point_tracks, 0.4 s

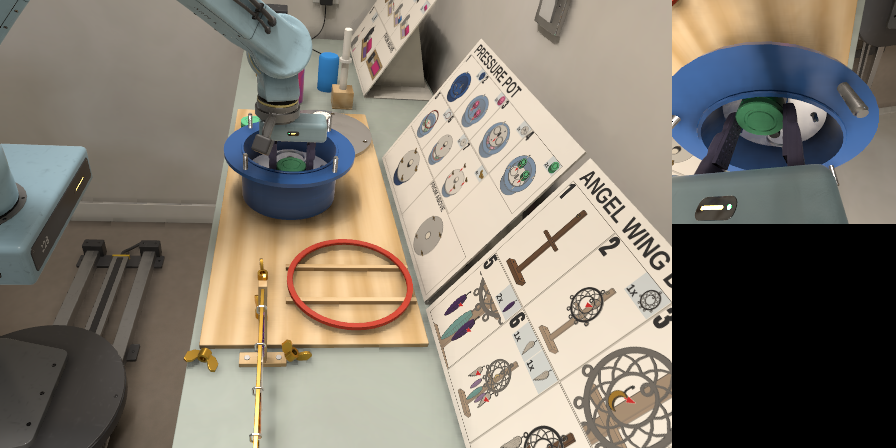R -99 -99 861, -8 79 60, -99 -2 -11, 48. Base. Camera 549, 8 -79 -60
0: (276.9, 95.6, 0.789)
1: (296.3, 164.1, 0.865)
2: (255.0, 162.7, 0.858)
base: (0.000, 0.000, 0.000)

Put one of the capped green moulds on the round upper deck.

0: (276.1, 101.7, 0.795)
1: (292.7, 169.1, 0.871)
2: (257.3, 167.9, 0.865)
